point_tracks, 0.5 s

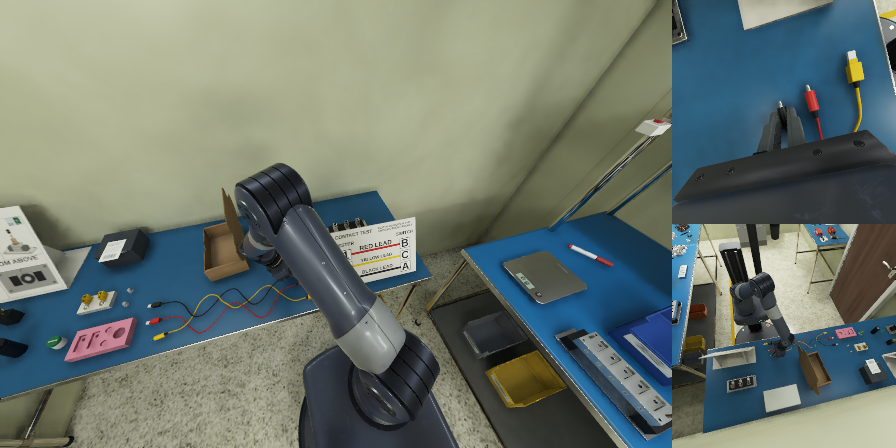R -147 178 818, 40 52 75, 30 70 -65, 11. Base. Camera 737, 0 -68 -74
0: (275.0, 258.6, 0.728)
1: (294.1, 268.3, 0.828)
2: (295.6, 275.5, 0.808)
base: (0.000, 0.000, 0.000)

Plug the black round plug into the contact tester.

0: (277.1, 255.1, 0.722)
1: (296.1, 266.6, 0.819)
2: (297.2, 271.3, 0.806)
base: (0.000, 0.000, -0.001)
